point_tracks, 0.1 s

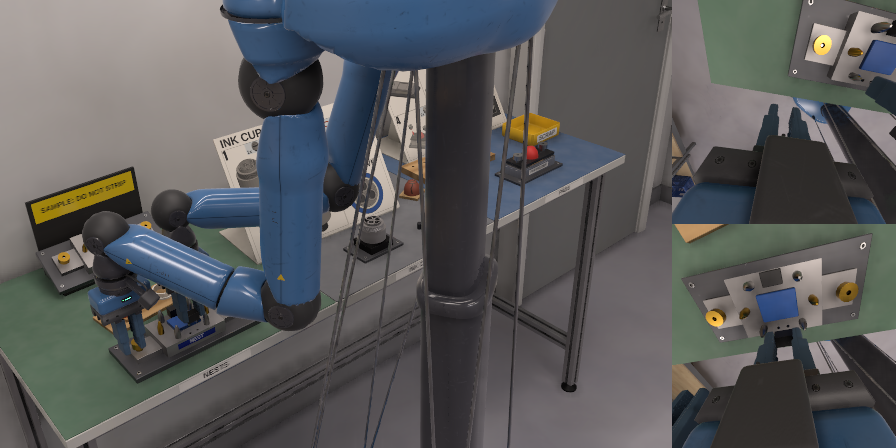R -281 168 1511, 5 86 50, 78 -35 52, 25. L -361 209 1382, 5 86 50, 78 -35 52, 18. Base. Camera 968, -5 -87 -50
0: (180.3, 257.9, 1.451)
1: (179.4, 314.9, 1.499)
2: (199.8, 305.5, 1.522)
10: (117.7, 285.7, 1.321)
11: (140.6, 336.9, 1.392)
12: (120.9, 346.2, 1.372)
base: (0.000, 0.000, 0.000)

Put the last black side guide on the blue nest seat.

0: (180.6, 261.7, 1.454)
1: (185.2, 315.9, 1.509)
2: (194.3, 311.8, 1.519)
10: (118.5, 285.2, 1.322)
11: (141.1, 336.6, 1.392)
12: (121.3, 345.8, 1.372)
